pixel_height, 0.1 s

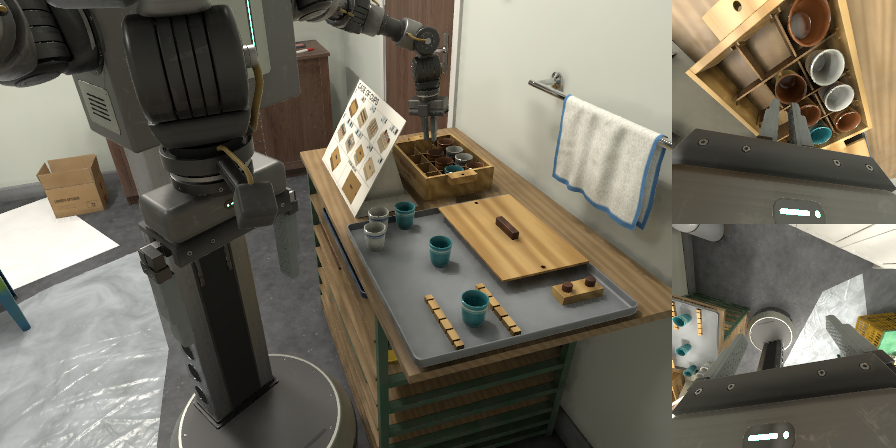R -108 287 347, 0 100 0, -70 0 -72, 110. L 255 591 1432, 9 100 -5, 86 -10 -51, 14. Base. Camera 718, -3 53 85, 100 7 0

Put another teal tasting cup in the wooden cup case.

R239294430 L433137133501500501500 B500500500
